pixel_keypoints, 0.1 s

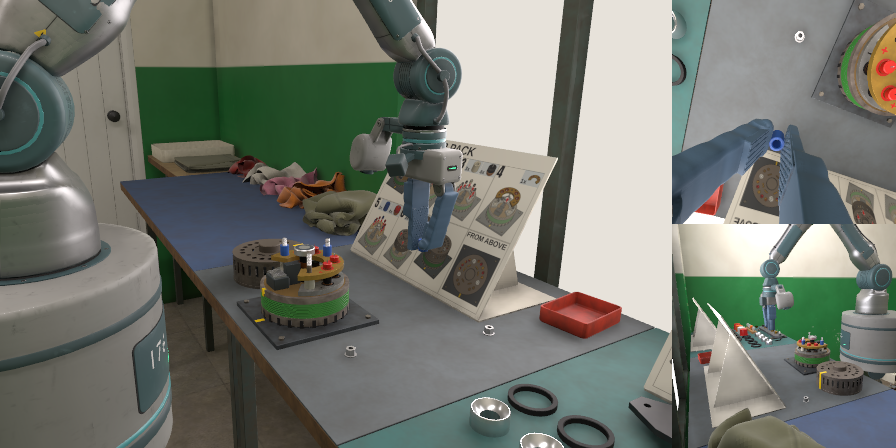R 130 28 823, 0 96 28, -54 -23 81, 14. Camera 399, 0 -96 -27

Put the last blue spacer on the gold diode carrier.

R556404501558522504548514501
